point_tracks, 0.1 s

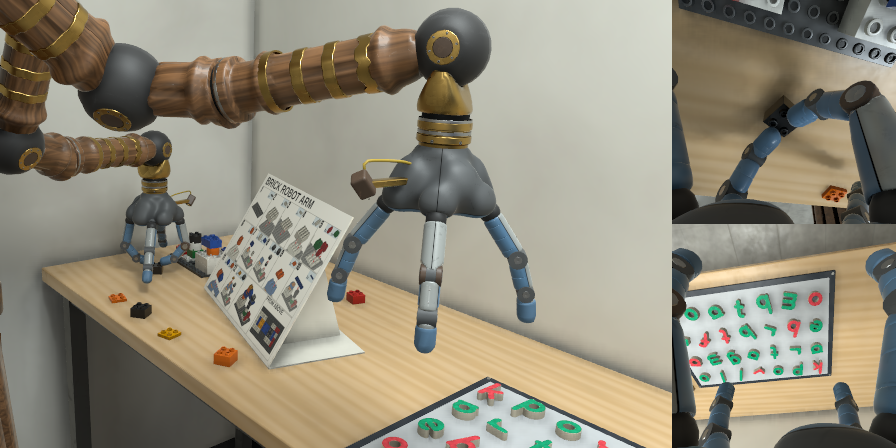R 109 87 773, -5 97 25, 17 -24 96, 195, tips 0 -110 179, 109 0 179, 0 109 179, -109 0 179. L -435 97 1605, -5 97 25, 99 2 13, 18, tips 0 18 163, 140 0 163, 0 -19 163, -143 0 160. Base. Camera 540, 5 -97 -25
0: (437.4, 196.9, 0.743)
1: (424.5, 334.4, 0.670)
2: (431.6, 269.2, 0.876)
3: (0.000, -0.110, 0.179)
4: (0.109, 0.000, 0.179)
5: (0.000, 0.109, 0.179)
6: (-0.109, 0.000, 0.179)
10: (154.2, 215.2, 1.574)
11: (163.0, 263.3, 1.607)
12: (147.0, 263.2, 1.602)
13: (0.000, 0.018, 0.163)
14: (0.140, 0.000, 0.163)
15: (0.000, -0.019, 0.163)
16: (-0.143, 0.000, 0.160)
base: (0.000, 0.000, 0.000)

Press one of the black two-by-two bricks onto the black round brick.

0: (437.5, 196.9, 0.743)
1: (424.6, 334.4, 0.670)
2: (431.7, 269.2, 0.876)
10: (157.7, 203.4, 1.577)
11: (163.1, 251.9, 1.608)
12: (153.7, 251.5, 1.607)
13: (0.000, 0.016, 0.161)
14: (0.141, 0.000, 0.162)
15: (0.000, -0.016, 0.161)
16: (-0.140, 0.000, 0.163)
